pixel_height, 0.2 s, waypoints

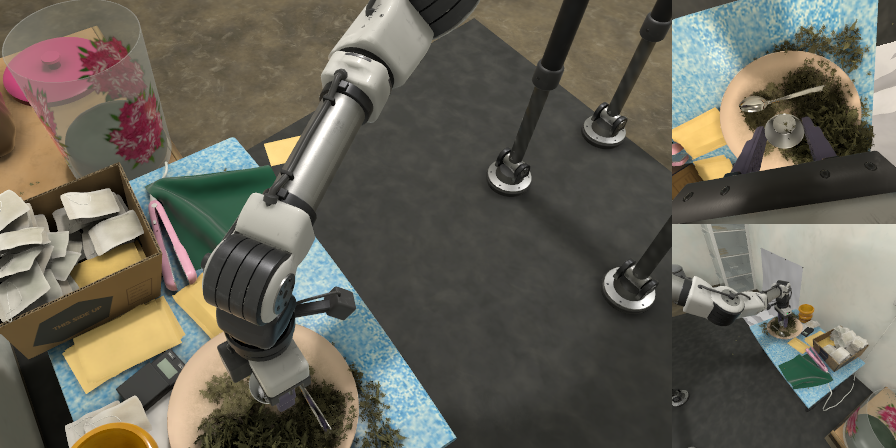R -78 670 269, 0 100 -1, 53 0 -85, 50. Camera 737, 0 81 59, 100 1 0

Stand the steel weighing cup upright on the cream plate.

R268386045501500500490
